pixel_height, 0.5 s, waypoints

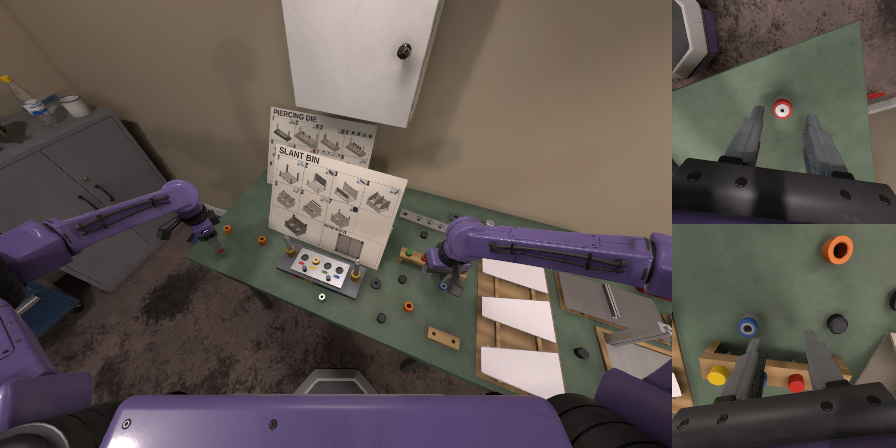R 280 604 285, 0 100 6, -100 0 4, 44. L -392 612 407, 0 100 0, -61 0 79, 44. Base. Head 0 52. Camera 673, 0 79 62, 100 0 0

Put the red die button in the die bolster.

R447280059493500500500 L214241060 B500500500
